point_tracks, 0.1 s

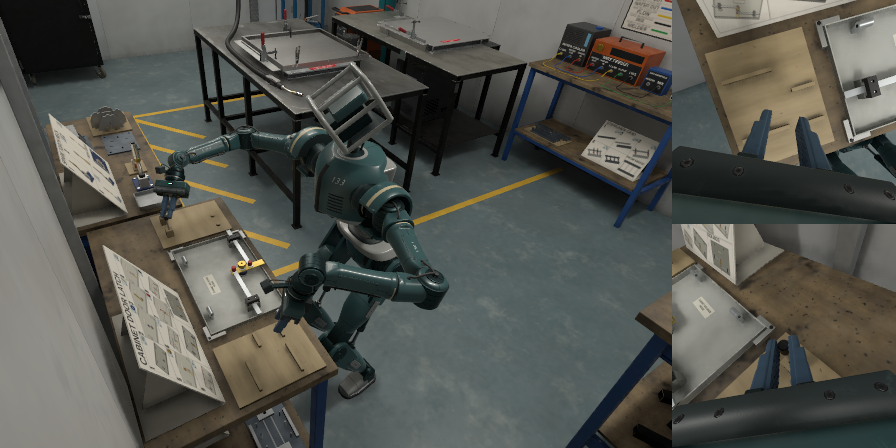R -588 -32 1541, -10 95 -29, -100 -9 3, 13. L -147 254 1150, -44 71 55, -3 -62 78, 30. Base. Camera 1055, 5 -79 -62
0: (172.6, 181.7, 1.576)
1: (170.1, 214.1, 1.540)
2: (160.9, 213.3, 1.541)
10: (296.2, 292.2, 1.084)
11: (278.9, 313.6, 1.170)
12: (277.5, 329.1, 1.130)
base: (0.000, 0.000, 0.000)

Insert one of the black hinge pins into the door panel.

0: (172.5, 177.8, 1.556)
1: (168.1, 210.6, 1.524)
2: (162.2, 210.0, 1.525)
